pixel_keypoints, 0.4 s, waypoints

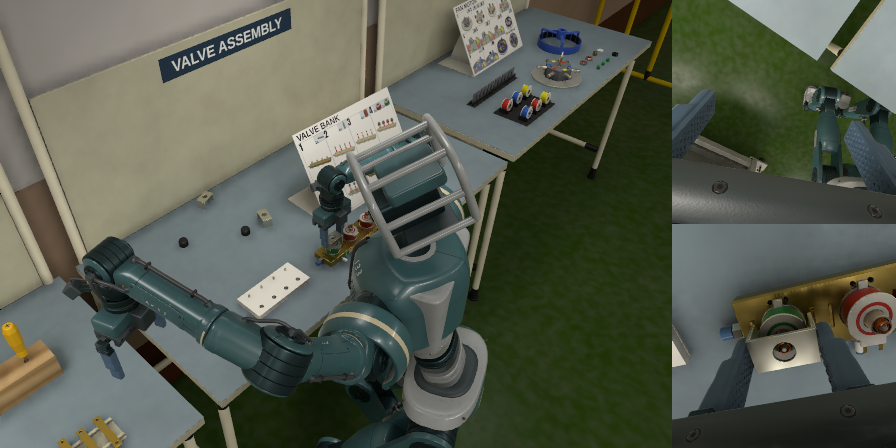R -10 39 1701, 1 75 66, 67 -49 55, 52. L -347 214 1046, 0 75 66, 39 -61 69, 110. Base. Camera 2039, 0 -75 -66

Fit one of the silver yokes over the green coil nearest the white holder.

R495475503488531505503514502 L288612500 B500500500
